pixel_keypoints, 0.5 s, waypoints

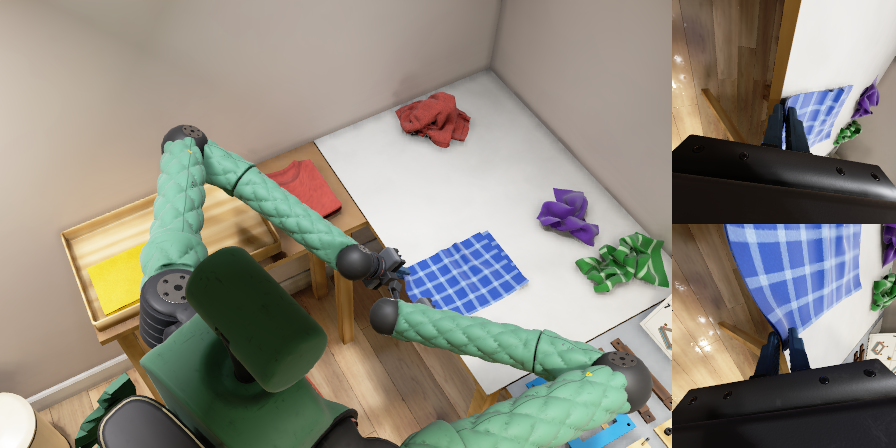R 248 243 1769, 62 16 77, 63 -68 -37, 13. L 176 128 1859, 63 18 76, 64 -66 -38, 6. Base. Camera 1620, -4 -57 -82

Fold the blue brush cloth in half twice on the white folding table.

R570642499592651499600641500 L537565501566570502561577500
